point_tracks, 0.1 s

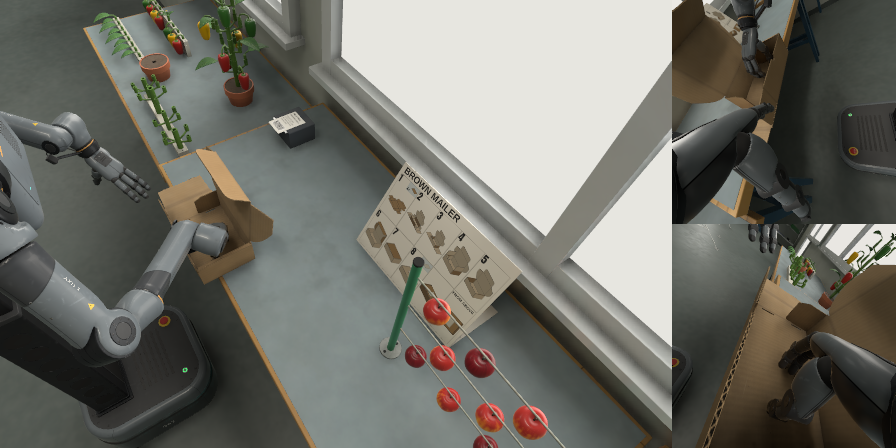R -361 78 1281, -1 60 80, -25 -78 57, 49, tips 16 14 123, 26 79 125, 6 80 124, -16 80 121. L -697 -109 1326, -19 55 82, -92 -38 4, 96, tips 17 13 122, 33 -143 96, 6 -153 102, -22 -144 97. Base. Camera 1895, 2 -60 -80
0: (206.7, 225.3, 1.185)
1: (216.9, 258.1, 1.261)
2: (215.0, 239.5, 1.301)
3: (0.016, 0.014, 0.123)
4: (0.026, 0.079, 0.125)
5: (0.006, 0.080, 0.124)
6: (-0.016, 0.080, 0.121)
10: (103.4, 162.9, 1.228)
11: (96.4, 181.2, 1.328)
12: (129.8, 195.2, 1.324)
13: (0.017, 0.013, 0.122)
14: (0.033, -0.143, 0.096)
15: (0.006, -0.153, 0.102)
16: (-0.022, -0.144, 0.097)
base: (0.000, 0.000, 0.000)

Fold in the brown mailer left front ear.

0: (207.6, 228.1, 1.191)
1: (217.3, 258.2, 1.273)
2: (215.7, 243.6, 1.304)
3: (0.016, 0.021, 0.124)
4: (0.026, 0.080, 0.125)
10: (99.5, 176.7, 1.220)
11: (90.8, 194.3, 1.317)
12: (125.9, 207.6, 1.318)
13: (0.017, 0.014, 0.122)
14: (0.034, -0.143, 0.096)
15: (0.006, -0.153, 0.101)
